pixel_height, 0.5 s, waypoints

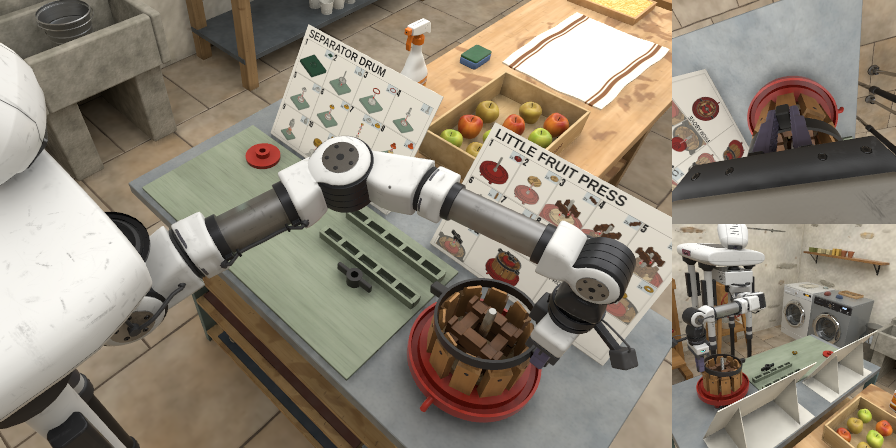R 335 745 383, 0 100 0, -72 0 -69, 18. Base. Camera 931, 1 75 66, 100 -2 0

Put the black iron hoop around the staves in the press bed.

R542358174499499499490 B500500500
